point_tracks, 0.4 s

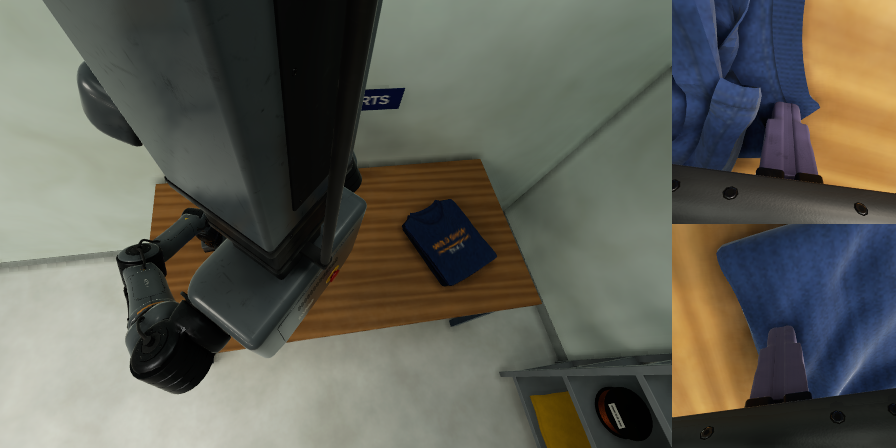R -265 15 1327, -7 44 90, 25 88 -41, 0. L -472 114 1308, -8 44 89, -96 20 -18, 0. Base. Camera 1271, 8 -44 -89
0: (268.5, 213.3, 1.220)
1: (271.4, 224.5, 1.332)
2: (272.2, 228.7, 1.323)
10: (213.1, 239.1, 1.200)
11: (218.3, 251.2, 1.306)
12: (223.3, 250.1, 1.310)
base: (0.000, 0.000, 0.000)

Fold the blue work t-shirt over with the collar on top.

0: (268.6, 213.6, 1.222)
1: (271.5, 224.8, 1.334)
2: (272.3, 229.0, 1.326)
10: (213.5, 239.6, 1.203)
11: (218.7, 251.5, 1.308)
12: (223.7, 250.5, 1.312)
